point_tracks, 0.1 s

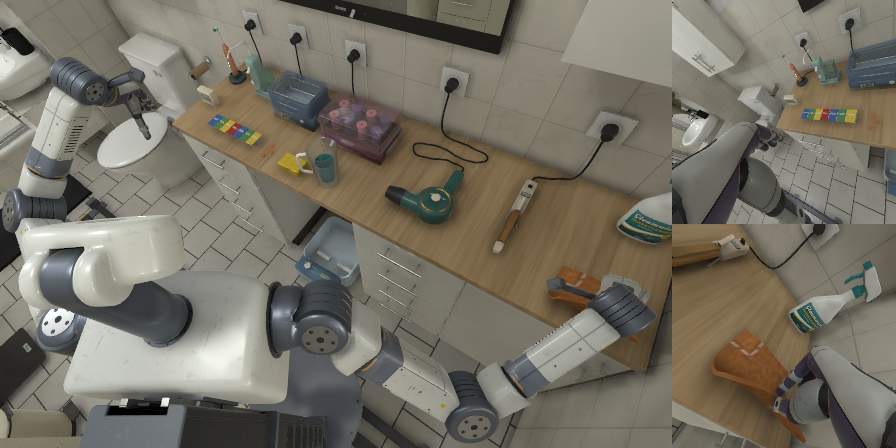R 601 188 769, 33 61 72, 60 -72 34, 0, tips 15 35 126, 16 52 126, 7 45 63, -10 41 57, -22 41 51. L -499 -277 909, 13 51 85, 21 82 -53, 96, tips 15 12 123, 21 -106 124, 4 -106 125, -13 -107 122, -28 -104 102. Base. Camera 1756, -13 -51 -85
0: (615.8, 279.9, 0.683)
1: (600.3, 309.8, 0.766)
2: (603.2, 302.7, 0.773)
3: (0.015, 0.035, 0.126)
4: (0.016, 0.052, 0.126)
5: (0.007, 0.045, 0.063)
6: (-0.010, 0.041, 0.057)
7: (-0.022, 0.041, 0.051)
10: (117.4, 79.8, 0.807)
11: (145.9, 133.8, 0.878)
12: (149.4, 104.9, 0.939)
13: (0.015, 0.012, 0.123)
14: (0.021, -0.106, 0.124)
15: (0.004, -0.106, 0.125)
16: (-0.013, -0.107, 0.122)
17: (-0.028, -0.104, 0.102)
base: (0.000, 0.000, 0.000)

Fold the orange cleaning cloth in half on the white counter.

0: (615.9, 279.0, 0.685)
1: (600.4, 309.3, 0.767)
2: (603.3, 301.9, 0.774)
3: (0.017, 0.053, 0.120)
4: (0.019, 0.038, 0.121)
6: (-0.011, 0.042, 0.056)
7: (-0.022, 0.042, 0.051)
